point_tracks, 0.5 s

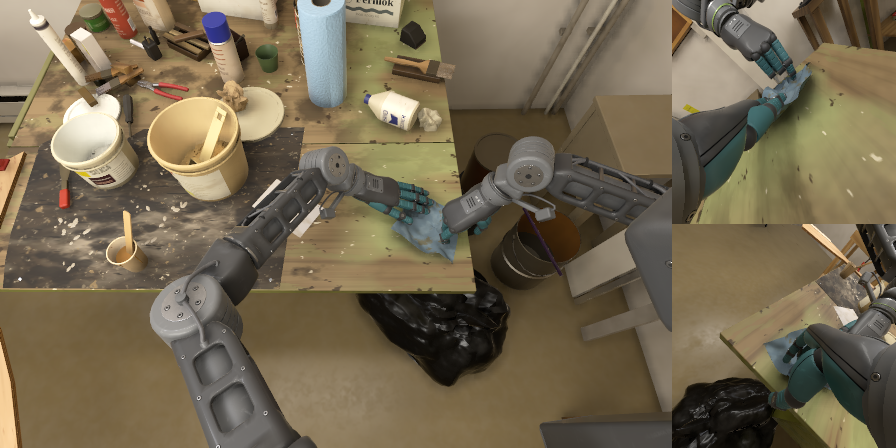R 266 24 841, 19 41 89, -95 30 6, 35, tips 15 12 124, 16 80 125, 6 43 74, -10 40 66. L 107 -27 910, 13 36 92, -99 4 13, 29, tips 56 -104 74, 27 -143 97, 4 -154 102, -17 -145 98. Base. Camera 1587, -4 -46 -89
0: (467.2, 209.2, 0.734)
1: (473.4, 230.5, 0.839)
2: (448.4, 238.1, 0.842)
3: (0.015, 0.012, 0.124)
4: (0.016, 0.080, 0.125)
5: (0.006, 0.043, 0.074)
6: (-0.010, 0.040, 0.066)
10: (380.2, 188.3, 0.799)
11: (370.8, 211.9, 0.913)
12: (392.5, 210.9, 0.907)
13: (0.056, -0.104, 0.074)
14: (0.027, -0.143, 0.097)
15: (0.004, -0.154, 0.102)
16: (-0.017, -0.145, 0.098)
base: (0.000, 0.000, 0.000)

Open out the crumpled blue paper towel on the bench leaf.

0: (466.6, 211.2, 0.740)
1: (474.6, 231.6, 0.844)
2: (448.4, 239.6, 0.849)
4: (0.013, 0.085, 0.126)
10: (373.1, 192.2, 0.829)
11: (367.7, 214.7, 0.942)
12: (384.4, 213.9, 0.937)
14: (0.026, -0.143, 0.097)
15: (0.004, -0.153, 0.102)
